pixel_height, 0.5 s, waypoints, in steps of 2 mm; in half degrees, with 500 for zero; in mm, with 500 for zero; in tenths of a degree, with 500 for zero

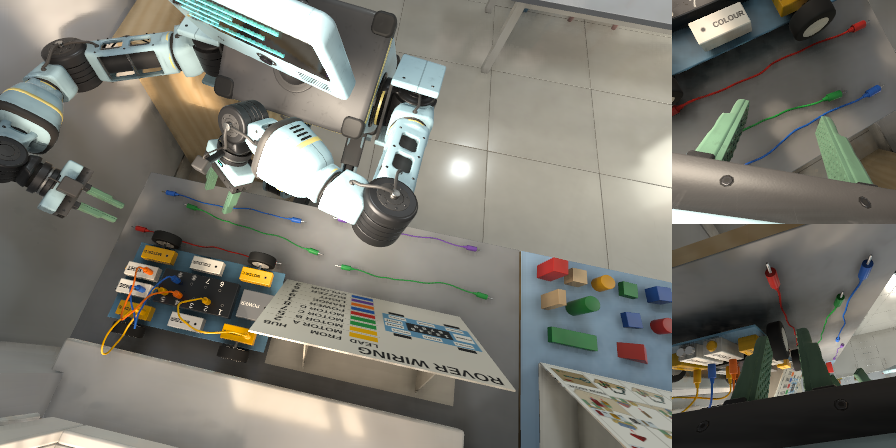R -472 749 340, 69 70 -18, 25 -1 97, 25. L -231 716 366, -40 86 -32, -62 0 79, 65. Base. Camera 1565, 4 92 39, 100 -5 0

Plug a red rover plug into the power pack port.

R136226368499500500500 L218195425 B500500500
